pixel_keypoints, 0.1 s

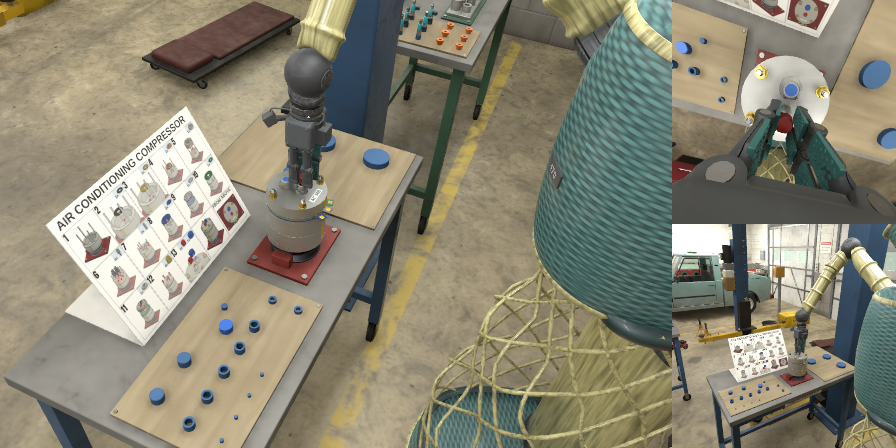R -66 -104 1222, -7 72 69, 39 -61 69, 18. Camera 991, 7 -72 -69

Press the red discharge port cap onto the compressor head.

R468356505464432510468424500
